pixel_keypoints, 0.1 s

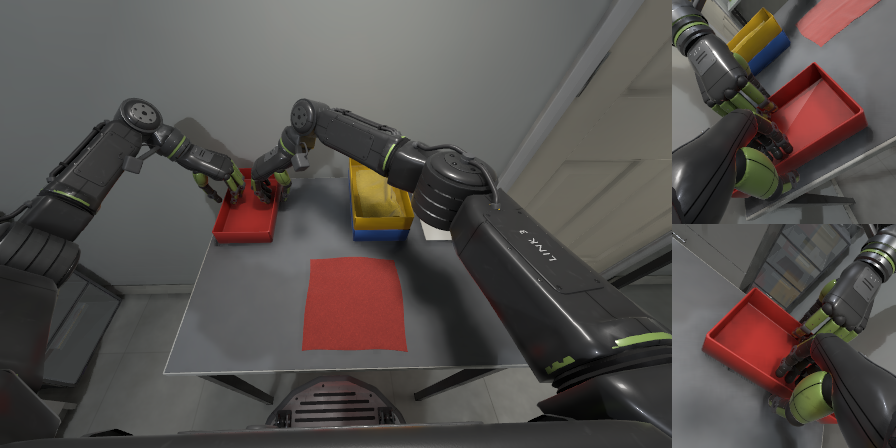R -151 -65 629, 0 64 77, -100 2 -2, 22, tips 15 28 124, 21 65 125, 4 65 125, -12 66 122, -27 68 109. L -273 -64 629, 0 63 77, -100 2 -2, 22, tips 15 -28 124, 22 -65 126, 4 -65 125, -12 -66 121, -28 -67 110. Base. Camera 490, 0 -63 -77

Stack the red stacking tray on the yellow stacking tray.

R428399501446459501432460501t500500500i500500500m500500500r500500500l499500500 L371400500t500500500i500500500m500500500r500500500l500500500 B500500500
